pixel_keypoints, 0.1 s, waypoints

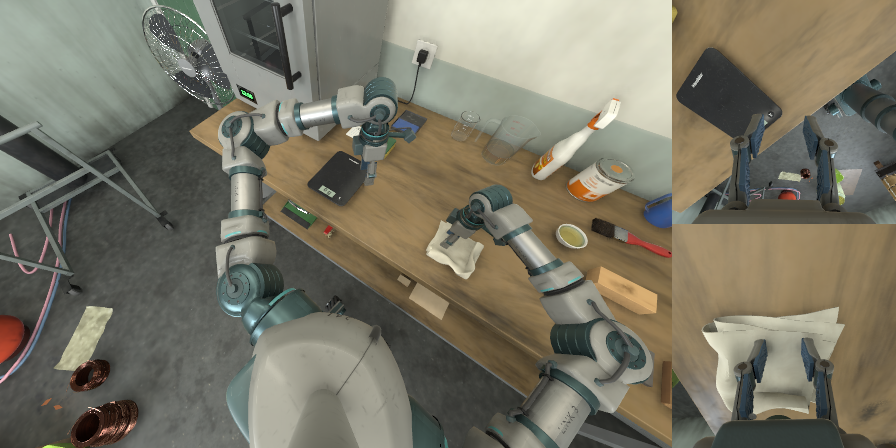R 365 46 726, 0 45 89, 59 -72 37, 42. L 90 -147 646, 0 46 89, 14 88 -45, 48. Base. Camera 1589, 0 -46 -89

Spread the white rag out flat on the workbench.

R629495508606531506614510507 L536374499532437500527410499 B501500500
